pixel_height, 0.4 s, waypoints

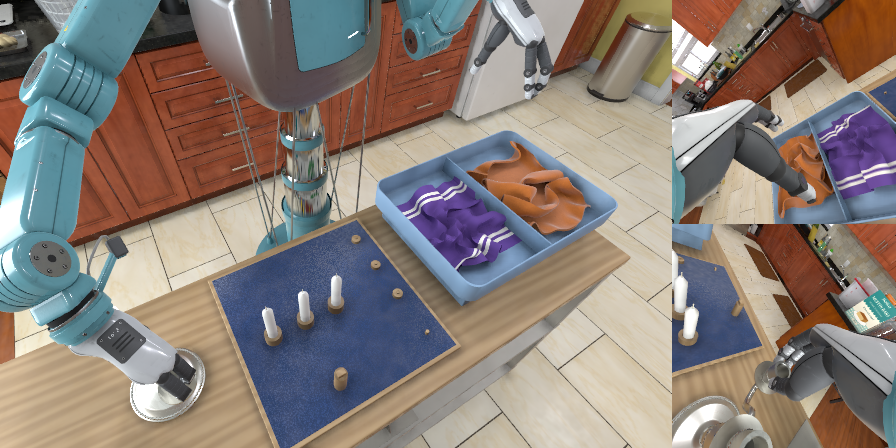R -222 529 178, -1 100 0, 86 1 -52, 19, tips 15 31 124, 25 64 125, 7 65 125. L 317 341 659, 0 100 0, -69 0 72, 96, tips 15 12 123, 21 -106 124, 4 -106 125. Base. Camera 713, 1 75 66, 100 -2 0

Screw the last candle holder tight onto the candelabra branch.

R169374185499587499485t503524491i497488496m498487495 L501078372
